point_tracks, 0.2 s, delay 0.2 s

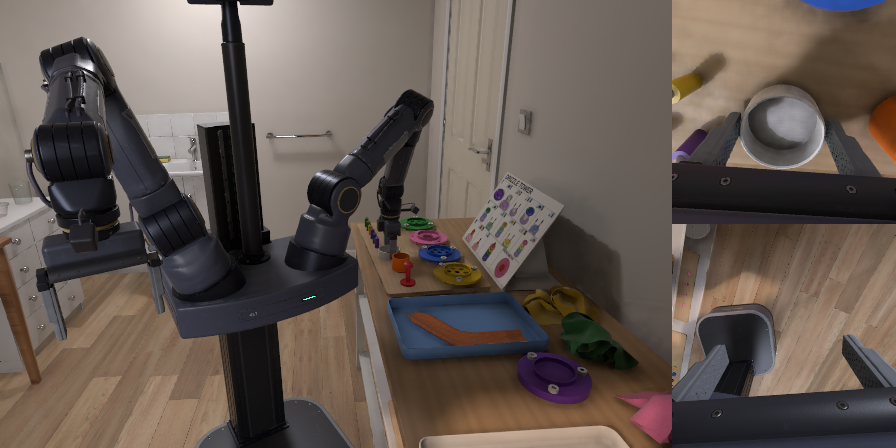R -304 124 595, 3 94 34, -87 19 -46, 110. L 189 92 1536, 2 94 34, 11 34 -94, 80. Base. Camera 1410, -3 -94 -34
0: (92.2, 232.2, 0.554)
1: (161.3, 301.5, 0.625)
2: (55.6, 329.0, 0.565)
10: (389.5, 217.0, 1.495)
11: (392.1, 255.1, 1.489)
12: (385.7, 243.9, 1.583)
base: (0.000, 0.000, 0.000)

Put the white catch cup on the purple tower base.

0: (92.2, 232.1, 0.554)
1: (161.4, 301.4, 0.625)
2: (55.7, 328.9, 0.565)
10: (389.4, 216.3, 1.494)
11: (391.4, 253.5, 1.495)
12: (386.0, 244.1, 1.575)
